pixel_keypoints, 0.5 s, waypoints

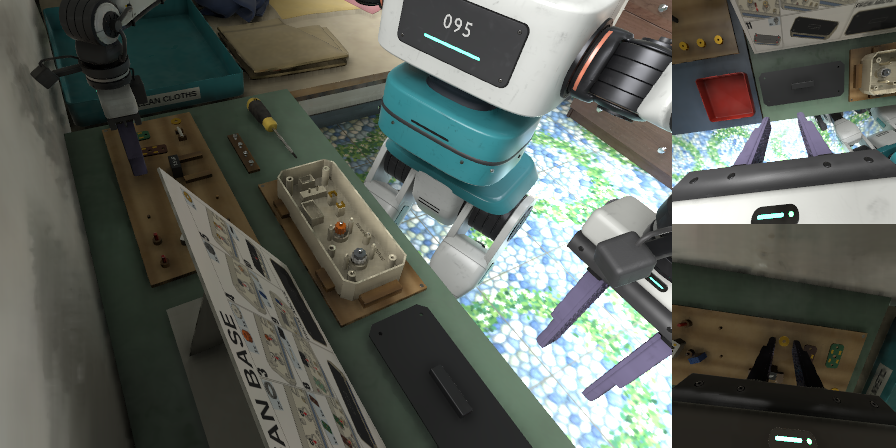R -367 -115 812, -9 67 74, -47 -68 56, 32. L 237 135 439, -9 67 74, -47 -68 56, 50. Base. Camera 583, 9 -67 -74

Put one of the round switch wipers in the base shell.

R285334515 L809601499
